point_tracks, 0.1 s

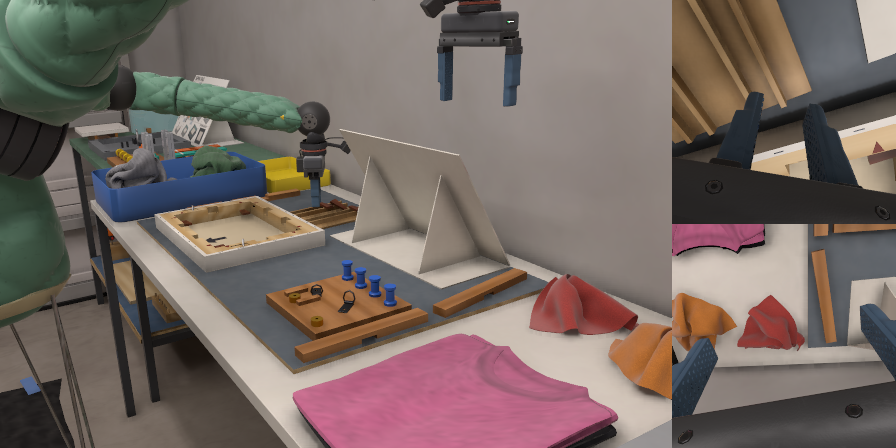R 215 -197 996, 4 95 30, -64 -21 74, 110. L -51 -62 1680, 4 95 30, -4 30 -95, 32. Base. Camera 530, -4 -95 -30
0: (477.9, 11.8, 0.959)
1: (511.5, 97.0, 0.948)
2: (443.1, 91.7, 1.043)
10: (313.1, 153.3, 1.645)
11: (314.6, 201.8, 1.656)
12: (316.0, 196.5, 1.705)
base: (0.000, 0.000, 0.000)

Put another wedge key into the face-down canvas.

0: (477.9, 11.7, 0.959)
1: (511.5, 96.9, 0.948)
2: (443.0, 91.6, 1.043)
10: (329.3, 150.5, 1.676)
11: (327.4, 198.1, 1.689)
12: (335.5, 193.0, 1.734)
